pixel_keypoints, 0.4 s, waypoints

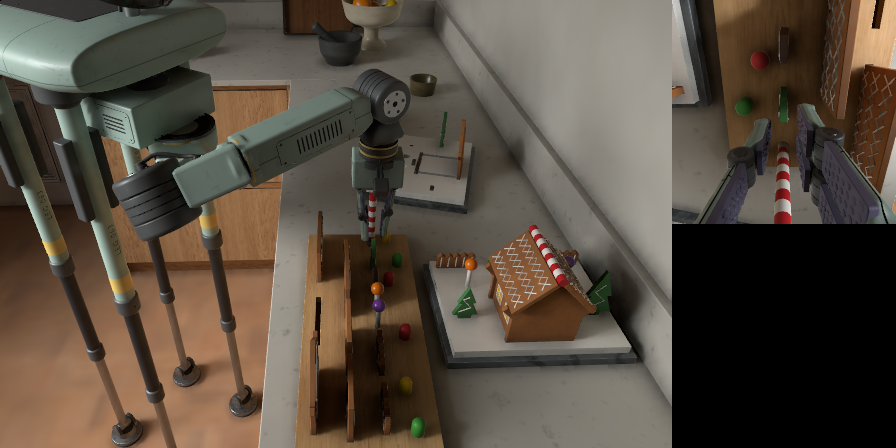R 69 3 968, 0 81 59, -100 0 -1, 21. Base. Camera 682, 0 -81 -59

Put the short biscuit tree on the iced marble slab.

R539457534547537532526537532 B500500500
